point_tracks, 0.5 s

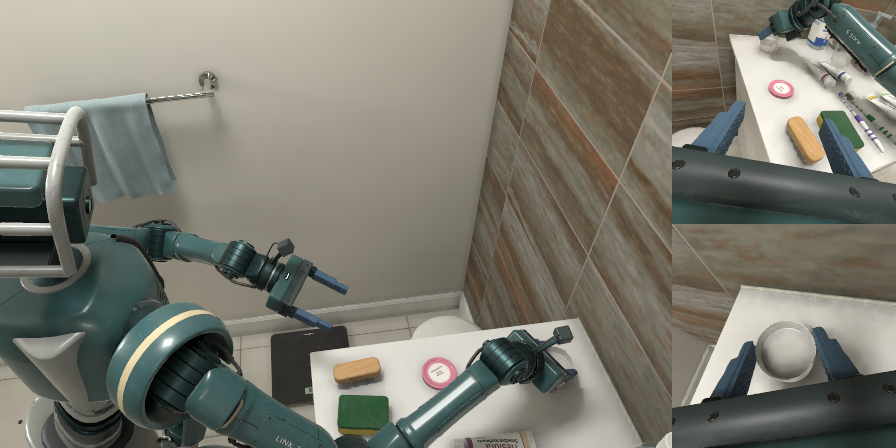R 421 260 1036, 70 16 70, 50 59 -64, 62. L -5 162 1057, 90 44 -1, -34 68 -64, 82. Camera 1002, -6 -70 -71
0: (526.7, 359.6, 0.952)
1: (539.0, 343.2, 1.062)
2: (571.4, 375.2, 1.010)
10: (277.7, 278.5, 1.058)
11: (323.3, 326.8, 1.024)
12: (341.4, 286.0, 1.090)

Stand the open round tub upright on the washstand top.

0: (526.3, 361.2, 0.954)
1: (535.0, 340.6, 1.071)
2: (575.1, 380.5, 1.006)
10: (277.5, 278.5, 1.058)
11: (323.2, 326.7, 1.024)
12: (341.2, 285.9, 1.090)
